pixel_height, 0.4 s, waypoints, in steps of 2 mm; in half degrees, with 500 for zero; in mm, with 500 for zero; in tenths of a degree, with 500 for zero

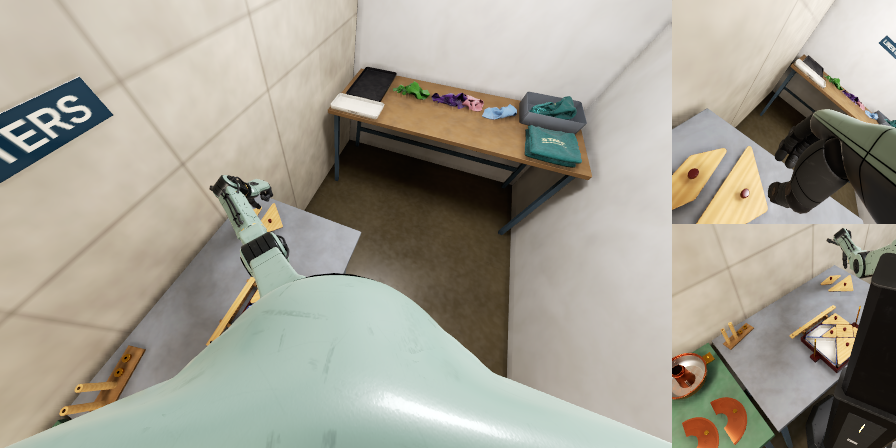R -338 806 630, 1 100 0, 40 0 92, 32, tips 19 31 149, 31 81 150, 8 82 150, -13 49 79. Base. Camera 1808, 0 84 54, 100 0 0

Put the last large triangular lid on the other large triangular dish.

R266213451500500500500t500500500m500500500r500499499 B500500500
